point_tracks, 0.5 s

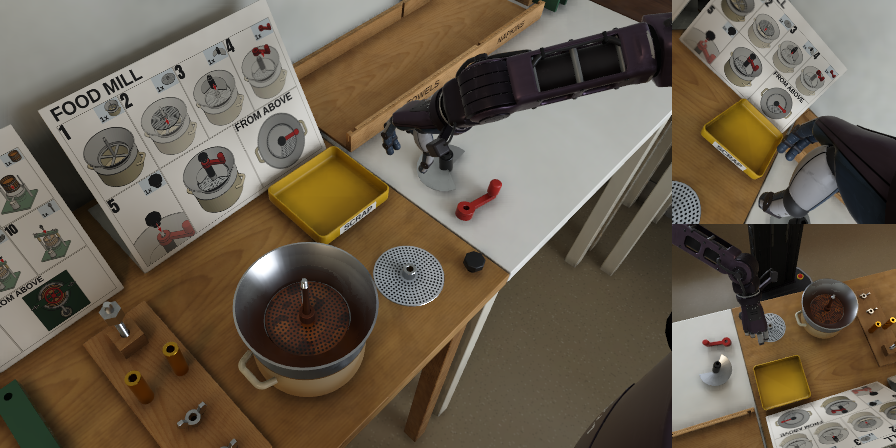R 109 -102 850, 2 59 81, -70 -57 44, 46, tips 13 10 104, 20 69 105, 5 69 105, -8 34 56, -18 33 50. Base. Camera 804, 0 -61 -79
0: (414.6, 93.5, 0.754)
1: (423.8, 166.7, 0.836)
2: (391.1, 144.2, 0.865)
3: (0.013, 0.010, 0.104)
4: (0.020, 0.069, 0.105)
5: (0.005, 0.069, 0.105)
6: (-0.008, 0.034, 0.056)
7: (-0.018, 0.033, 0.050)
base: (0.000, 0.000, 0.000)

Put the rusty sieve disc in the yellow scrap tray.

0: (395.3, 116.2, 0.709)
1: (398.2, 197.8, 0.783)
2: (364.2, 172.6, 0.812)
6: (-0.008, 0.034, 0.055)
